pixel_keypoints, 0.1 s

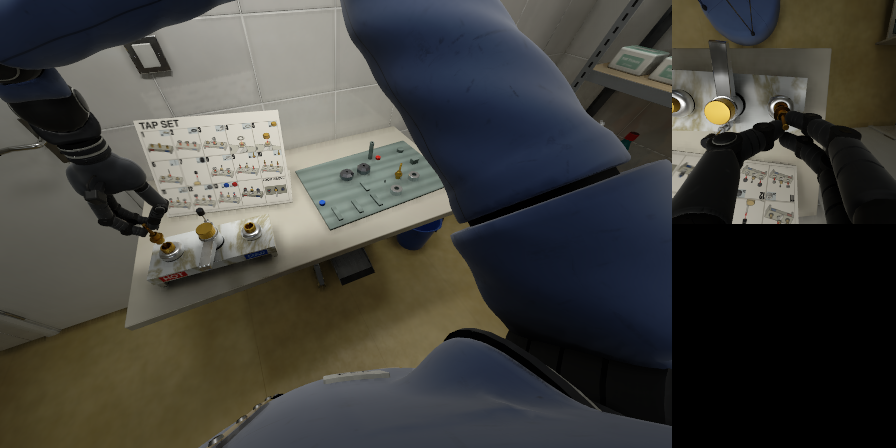R -442 -1 538, -6 68 73, -95 20 -26, 0, tips 0 -10 176, 15 11 178, -15 4 176. Base. Camera 590, 0 -64 -77

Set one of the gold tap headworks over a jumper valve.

R278436499318496501304499498t500506498i500490496m500499500 B500500500
